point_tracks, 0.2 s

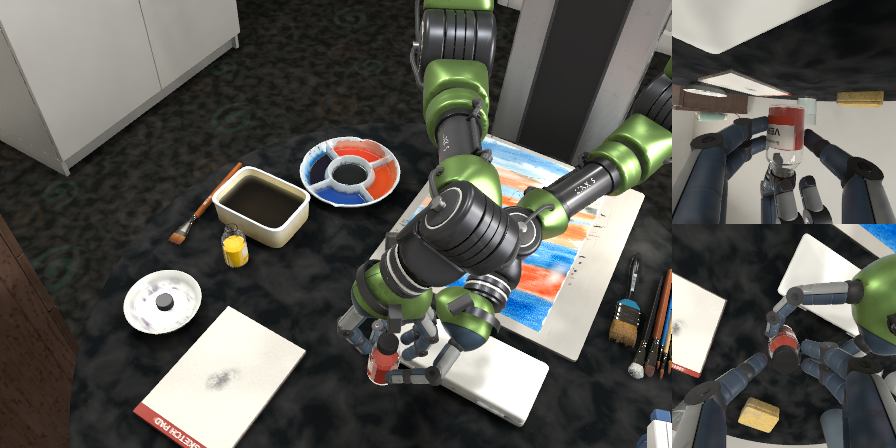R 64 152 791, 1 66 75, 100 -2 0, 37, tips 0 -27 146, 12 26 146, -12 26 146. L 68 178 828, -87 48 3, 37 70 -61, 31, tips 0 26 145, 12 -22 146, -12 -22 145. Camera 835, 0 -66 -75
0: (391.2, 288.5, 0.700)
1: (363.5, 343.6, 0.791)
2: (408.1, 342.8, 0.791)
3: (0.000, -0.027, 0.146)
4: (0.012, 0.026, 0.146)
5: (-0.012, 0.026, 0.146)
10: (466.0, 313.5, 0.825)
11: (394.6, 373.1, 0.812)
12: (378.6, 341.1, 0.844)
13: (0.000, 0.026, 0.145)
14: (0.012, -0.022, 0.146)
15: (-0.012, -0.022, 0.145)

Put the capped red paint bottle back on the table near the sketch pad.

0: (392.1, 288.0, 0.700)
1: (366.1, 352.0, 0.782)
2: (404.6, 334.5, 0.799)
4: (0.012, 0.027, 0.146)
10: (465.8, 313.4, 0.825)
11: (392.1, 368.3, 0.817)
12: (380.6, 345.4, 0.839)
13: (0.000, -0.010, 0.128)
14: (0.012, 0.007, 0.133)
15: (-0.012, 0.006, 0.133)
